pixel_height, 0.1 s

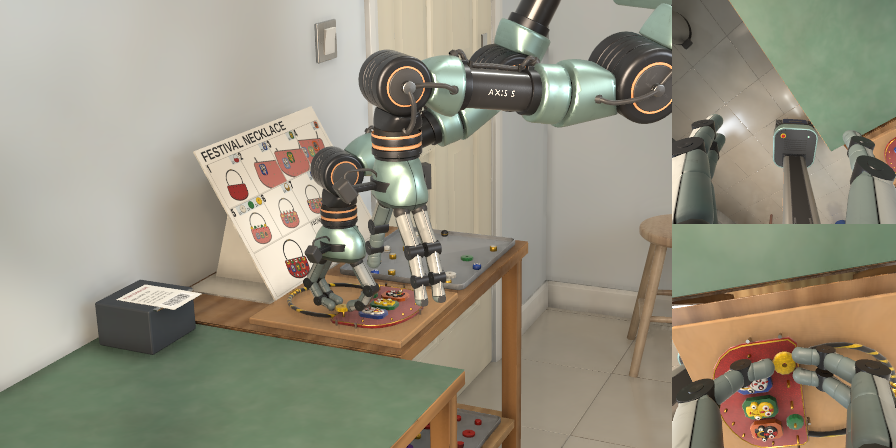R -17 668 1720, 0 100 0, -83 0 55, 17, tips 0 -18 129, 12 16 130, -12 16 131. L 59 456 1286, 0 100 0, -41 0 91, 126, tips 0 75 145, 12 -74 147, -12 -74 147. Base. Camera 699, -1 29 96, 100 4 0

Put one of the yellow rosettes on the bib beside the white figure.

R342310028500500500497t500502499i500500499m500499500 L400272243 B500500500
